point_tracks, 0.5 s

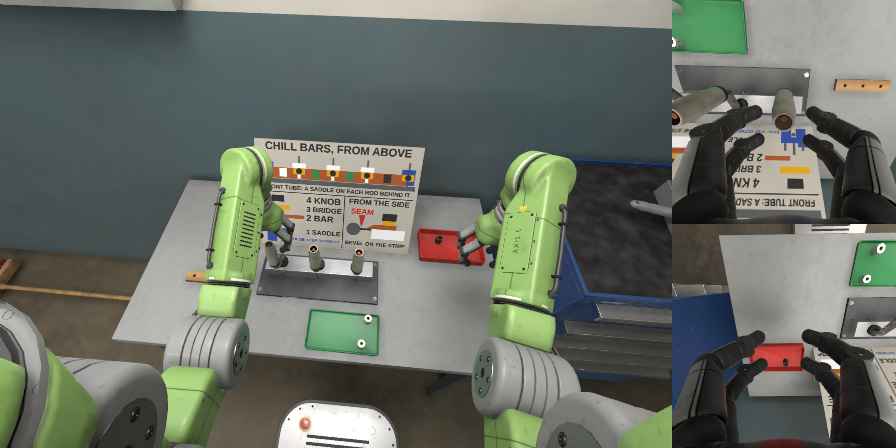R 324 71 699, 0 57 82, -100 -6 4, 40, tips 18 -28 147, 18 28 147, -18 28 146, -18 -28 146. L -163 44 771, 0 57 82, -100 -7 5, 48, tips 19 32 146, 18 -32 146, -18 -31 146, -18 31 146. Base. Head 5 55. Camera 1638, 0 -57 -82
0: (501.8, 224.6, 0.600)
1: (491.9, 255.5, 0.697)
2: (464.8, 253.7, 0.700)
3: (0.018, -0.028, 0.147)
4: (0.018, 0.028, 0.147)
5: (-0.018, 0.028, 0.146)
6: (-0.018, -0.028, 0.146)
10: (260.2, 211.8, 0.672)
11: (256.4, 239.7, 0.773)
12: (283.3, 241.7, 0.769)
13: (0.019, 0.032, 0.146)
14: (0.018, -0.032, 0.146)
15: (-0.018, -0.031, 0.146)
16: (-0.018, 0.031, 0.146)
base: (0.000, 0.000, 0.000)
head: (0.086, 0.959)

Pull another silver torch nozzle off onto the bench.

0: (501.8, 224.7, 0.600)
1: (491.9, 255.5, 0.697)
2: (464.8, 253.8, 0.700)
10: (260.1, 197.8, 0.632)
11: (256.2, 229.2, 0.732)
12: (284.5, 231.2, 0.729)
15: (-0.018, -0.032, 0.146)
16: (-0.018, 0.032, 0.146)
head: (0.087, 0.959)
